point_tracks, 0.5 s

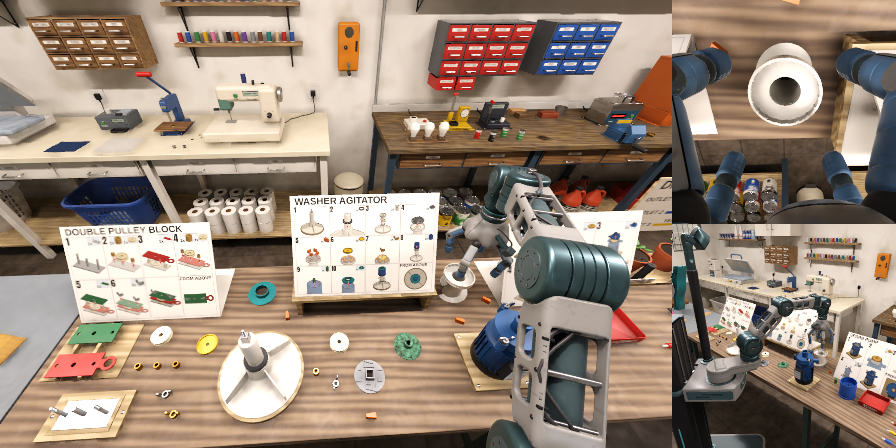R 389 102 768, 0 76 65, -73 -45 52, 112, tips 0 -65 158, 65 0 158, 0 65 158, -66 0 158. Base. Head 45 41. Camera 775, 0 -75 -66
0: (485.7, 227.5, 0.690)
1: (494.0, 271.1, 0.734)
2: (448.6, 247.2, 0.803)
3: (0.000, -0.065, 0.158)
4: (0.065, 0.000, 0.158)
5: (0.000, 0.065, 0.158)
6: (-0.066, 0.000, 0.158)
base: (0.000, 0.000, 0.000)
head: (0.781, 0.720)

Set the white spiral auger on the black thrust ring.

0: (478.6, 232.3, 0.716)
1: (486.8, 274.2, 0.761)
2: (443.7, 250.2, 0.830)
4: (0.066, 0.000, 0.158)
6: (-0.065, 0.000, 0.158)
